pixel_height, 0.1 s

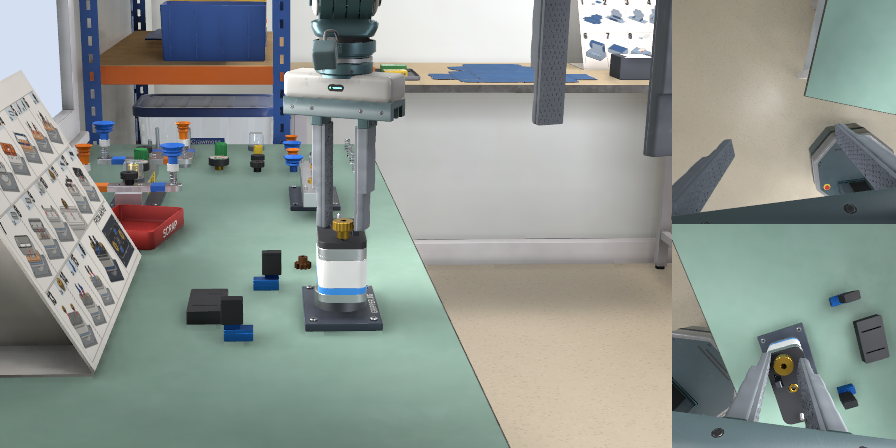R 11 310 1202, 0 100 0, -92 0 39, 34. L 200 132 804, 0 100 0, -40 0 92, 128. Base. Camera 439, 0 26 97, 100 -1 0

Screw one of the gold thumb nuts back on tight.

R342216130500499500500 L600122307500500500500 B500500500
